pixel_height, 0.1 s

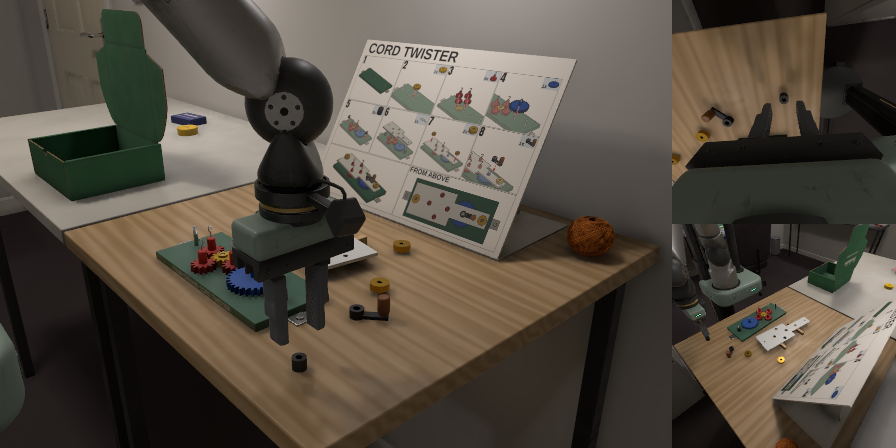R -44 328 537, -1 100 0, -78 0 -63, 34. Camera 383, -1 38 93, 100 2 0

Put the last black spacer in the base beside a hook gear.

R298341033500500500500
